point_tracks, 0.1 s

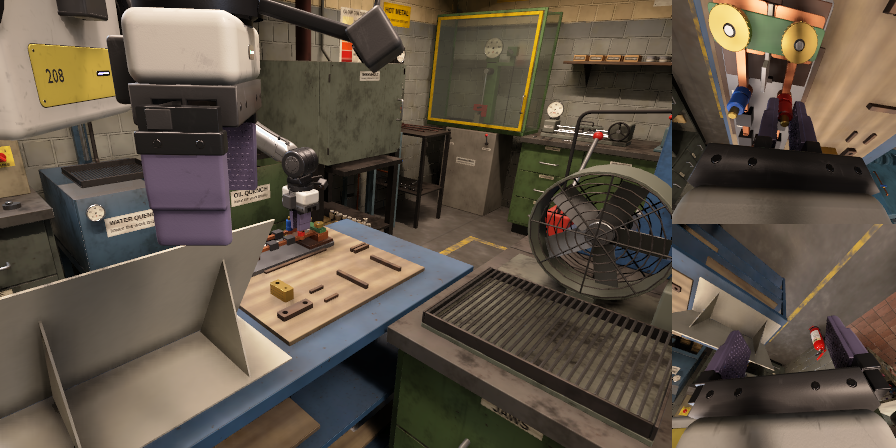R -79 -20 267, -3 93 37, 5 37 -93, 94. L -98 1 1121, -3 93 37, 70 28 -66, 17. Base. Camera 510, 3 -93 -37
0: (197.0, -16.2, 0.223)
1: (231.5, 171.3, 0.320)
2: (190.6, 225.0, 0.214)
10: (299.3, 181.2, 1.077)
11: (303.8, 225.2, 1.109)
12: (295.2, 221.4, 1.133)
base: (0.000, 0.000, 0.000)

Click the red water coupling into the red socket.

0: (196.8, -17.4, 0.223)
1: (231.4, 170.8, 0.320)
2: (190.3, 224.3, 0.214)
10: (299.3, 183.5, 1.078)
11: (301.8, 226.4, 1.116)
12: (297.1, 224.4, 1.129)
